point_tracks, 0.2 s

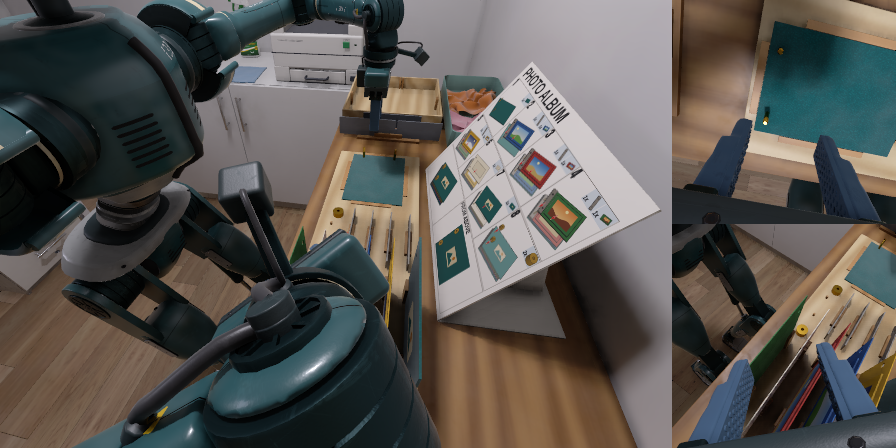R -41 50 308, -18 -7 98, 79 -60 11, 50. L 93 -244 714, 3 71 71, -20 70 -69, 50. Base. Camera 1316, -2 -71 -71
0: (303.9, 315.6, 0.190)
1: (265.6, 294.2, 0.304)
2: (322.2, 251.2, 0.312)
10: (378.5, 63.1, 0.629)
11: (373.0, 125.5, 0.690)
12: (376.2, 111.7, 0.738)
base: (0.000, 0.000, 0.000)

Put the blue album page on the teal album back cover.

0: (312.3, 405.0, 0.178)
1: (278.6, 311.5, 0.293)
2: (332.4, 285.2, 0.292)
10: (378.7, 63.1, 0.629)
11: (373.0, 125.5, 0.690)
12: (376.2, 111.7, 0.738)
